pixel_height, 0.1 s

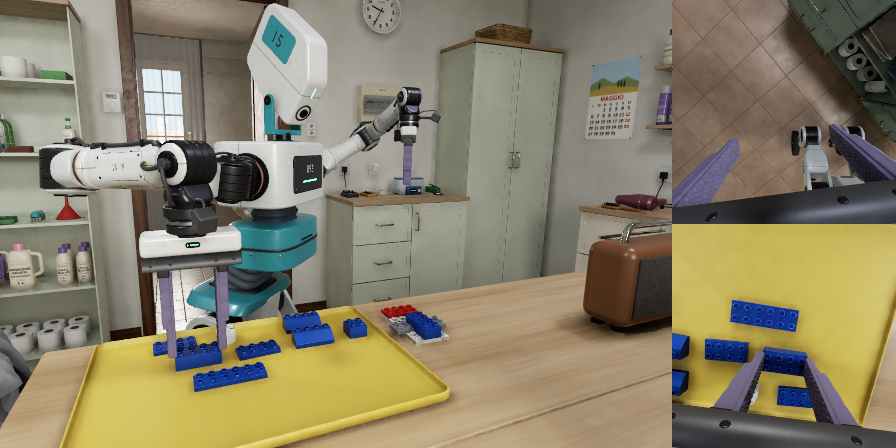R -200 279 555, 0 100 0, -92 0 -38, 57. L 232 98 1343, 0 100 -1, -17 -1 -99, 128. Base. Camera 315, 0 18 98, 100 -1 0

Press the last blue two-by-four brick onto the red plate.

R197341036500500500490 B500500500
